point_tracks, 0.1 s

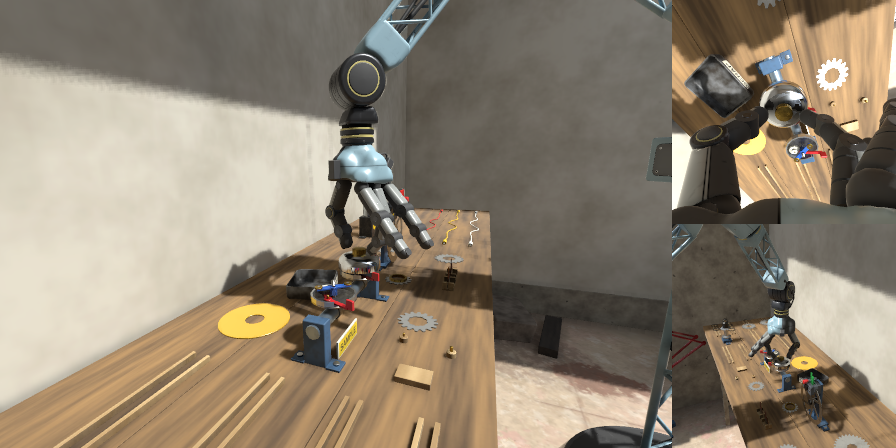R 44 31 625, 3 98 21, 68 13 -72, 42, tips 0 -34 176, 30 124 157, 0 32 178, -30 122 159. Camera 303, -3 -98 -21
0: (356.8, 175.5, 0.600)
1: (346.4, 236.9, 0.648)
2: (370.7, 242.4, 0.603)
3: (0.000, -0.034, 0.176)
4: (0.030, 0.124, 0.157)
5: (0.000, 0.032, 0.178)
6: (-0.030, 0.122, 0.159)

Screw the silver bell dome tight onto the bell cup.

0: (357.1, 176.9, 0.600)
1: (344.3, 239.7, 0.637)
2: (372.8, 242.1, 0.614)
3: (0.000, -0.030, 0.176)
5: (0.000, 0.028, 0.178)
6: (-0.030, 0.124, 0.157)
